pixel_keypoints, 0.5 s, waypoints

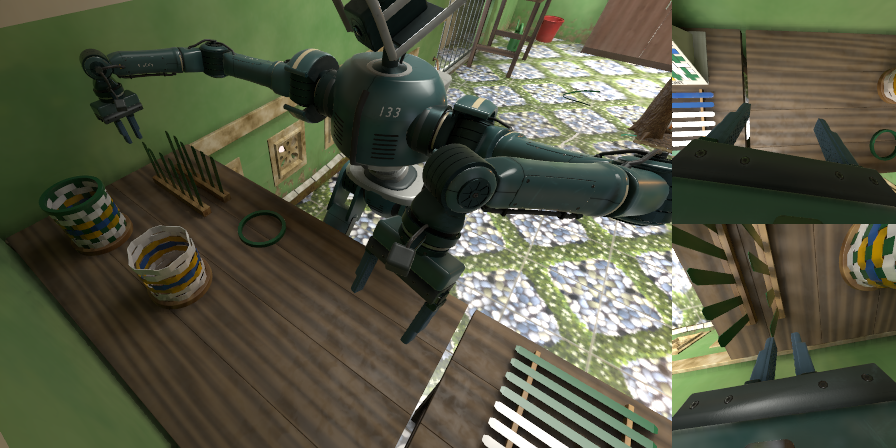R -612 -263 966, -2 68 73, -58 59 -56, 22. L 67 118 454, -32 80 50, -64 -57 51, 90. Base. Camera 732, 2 -68 -74

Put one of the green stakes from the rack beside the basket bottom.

R278311500 L584525500 B491500500
